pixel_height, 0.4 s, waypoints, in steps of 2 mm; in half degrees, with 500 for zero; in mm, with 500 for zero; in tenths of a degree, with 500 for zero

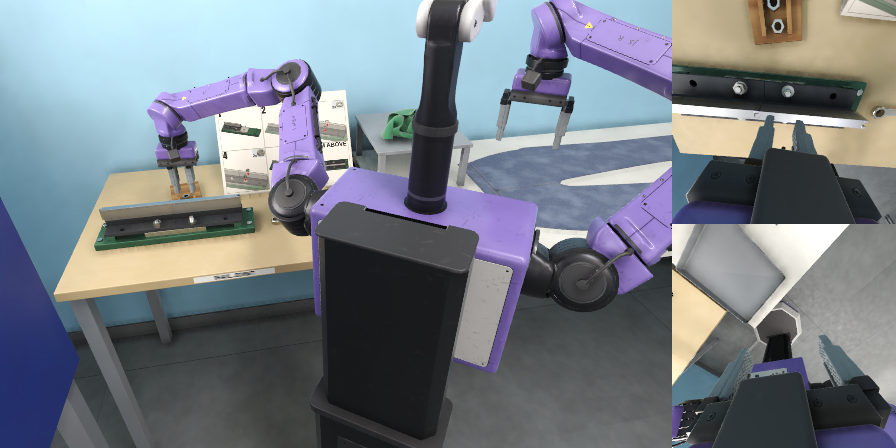R 374 359 832, 0 100 0, 91 0 -42, 94. L -409 592 1057, 0 100 0, 100 0 9, 28. Base. Camera 1527, -1 56 83, 100 1 0

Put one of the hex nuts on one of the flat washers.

R526136584500500500500 L182170462500540500500 B500500500
